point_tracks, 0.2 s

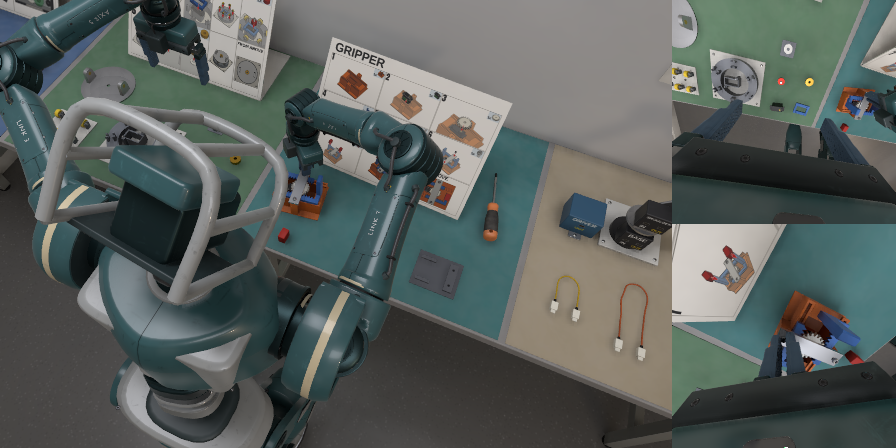R -74 -132 1179, -5 48 87, 39 81 -43, 8. L -325 -321 1030, -5 49 87, 92 36 -15, 110. Base. Camera 1040, 4 -48 -87
0: (303.2, 134.9, 1.075)
1: (301.6, 162.7, 1.185)
2: (305.8, 171.7, 1.173)
10: (163.1, 18.5, 0.925)
11: (205.4, 77.7, 1.020)
12: (150.6, 58.0, 1.040)
base: (0.000, 0.000, 0.000)

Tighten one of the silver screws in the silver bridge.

0: (304.1, 135.4, 1.075)
1: (305.3, 164.2, 1.185)
2: (303.9, 171.1, 1.175)
10: (163.2, 18.5, 0.925)
11: (205.6, 77.7, 1.020)
12: (150.8, 58.0, 1.040)
